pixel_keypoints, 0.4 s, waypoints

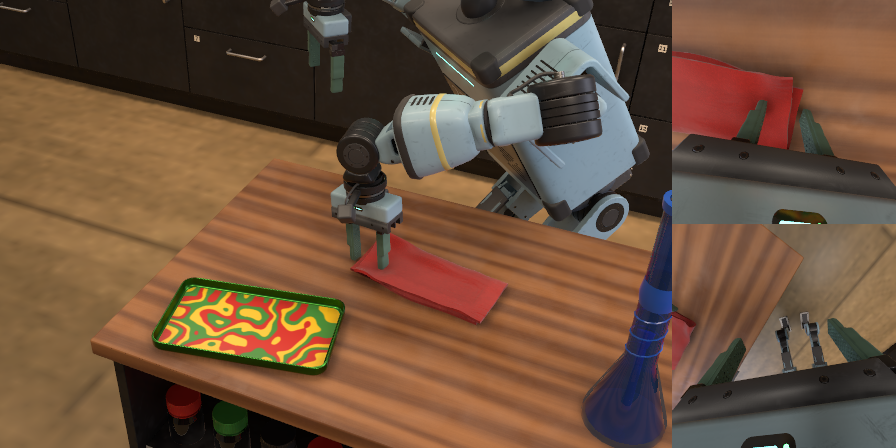R -20 -284 1600, -1 82 57, -35 -54 76, 110. L 56 55 1449, 7 85 52, -81 -26 52, 45. Camera 891, 1 -82 -57

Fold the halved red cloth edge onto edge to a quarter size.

R489181500 L529455500517540499547554501
